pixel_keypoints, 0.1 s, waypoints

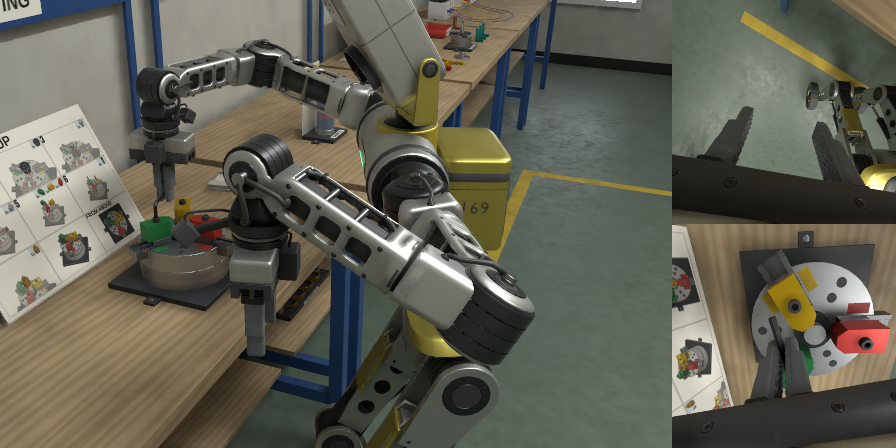R -323 -56 1426, -3 90 43, 98 11 -16, 5. L -89 126 909, -2 90 43, 10 -42 90, 62. Base. Camera 725, 2 -90 -43

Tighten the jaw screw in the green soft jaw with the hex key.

R333367497334455498342458495 L423523500431628500419683501 B500500500
